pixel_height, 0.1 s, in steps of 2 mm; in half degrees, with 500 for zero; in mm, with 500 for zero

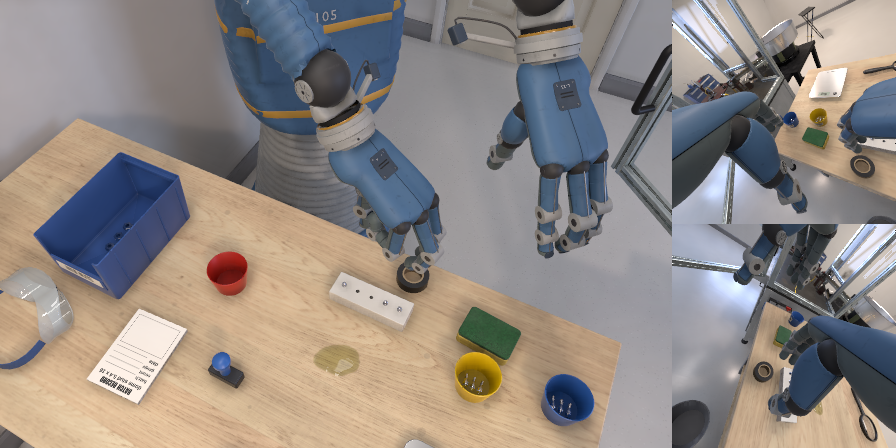R 96 772 571, -2 100 1, 74 2 -67, 87, tips 27 18 198, 42 131 200, 11 132 199, -18 65 107. L 297 664 564, 0 100 0, -30 0 95, 154, tips 26 17 196, 37 -167 198, 7 -168 200, -22 -169 194. Camera 1761, 0 79 61, 100 0 0

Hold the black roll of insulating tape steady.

R409248480498494498501t500500500i500500500m500500500r500500500 L522198549
